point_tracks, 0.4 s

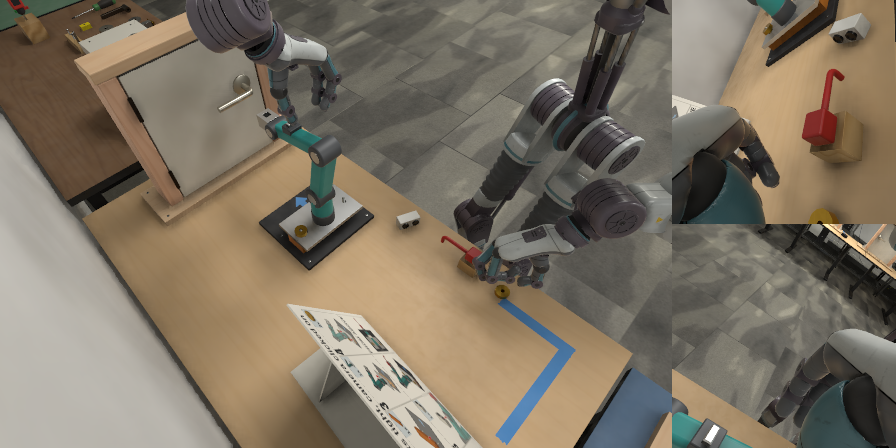R -58 -223 754, 6 60 80, 72 -58 38, 46, tips 21 25 153, 29 91 155, 6 91 155. L 362 130 853, -3 82 57, 99 10 -8, 28, tips 24 -24 133, 25 -92 135, 9 -55 92. Base. Camera 1577, -6 -60 -80
0: (295.4, 44.6, 0.659)
1: (291.0, 113.7, 0.741)
2: (317.3, 97.4, 0.767)
3: (0.021, 0.025, 0.153)
4: (0.029, 0.091, 0.155)
5: (0.006, 0.091, 0.155)
10: (520.5, 239.1, 0.785)
11: (515.4, 285.0, 0.851)
12: (492.2, 282.5, 0.855)
13: (0.024, -0.024, 0.133)
14: (0.025, -0.092, 0.135)
15: (0.009, -0.055, 0.092)
base: (0.000, 0.000, 0.000)

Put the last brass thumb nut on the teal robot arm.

0: (295.0, 46.0, 0.659)
1: (290.8, 114.8, 0.742)
2: (316.9, 98.4, 0.767)
5: (0.006, 0.092, 0.155)
10: (521.3, 238.9, 0.789)
11: (517.1, 284.8, 0.855)
12: (493.9, 282.6, 0.859)
